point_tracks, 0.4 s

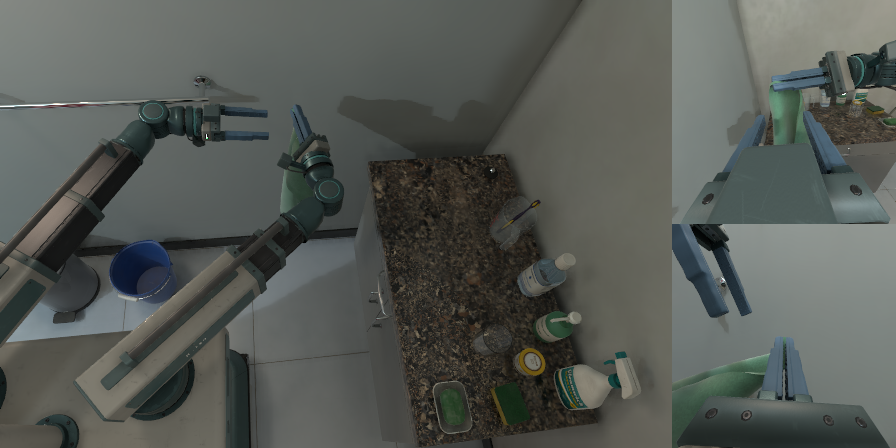R -93 -261 991, -32 -86 40, 60 -51 -61, 3. L -173 -236 1008, 97 -1 24, 12 89 -44, 56. Camera 2075, 7 -44 -90
0: (310.6, 151.9, 0.943)
1: (292.7, 114.3, 0.998)
2: (298.0, 107.8, 0.984)
10: (209.4, 121.3, 0.979)
11: (262.8, 136.4, 0.991)
12: (261.5, 111.2, 1.024)

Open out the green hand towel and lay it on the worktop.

0: (310.6, 151.8, 0.943)
1: (292.9, 114.0, 0.997)
2: (297.7, 108.1, 0.985)
10: (209.4, 121.4, 0.979)
11: (262.7, 136.5, 0.991)
12: (261.4, 111.3, 1.024)
